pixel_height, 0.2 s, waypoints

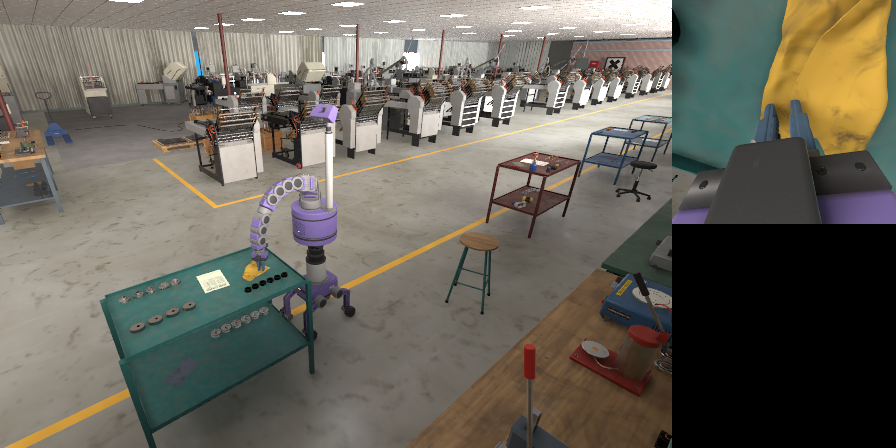R -486 1240 1935, 1 100 -1, -99 1 13, 17. Base. Camera 1256, 0 43 90, 100 0 0

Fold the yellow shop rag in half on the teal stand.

R261268015 B500500500
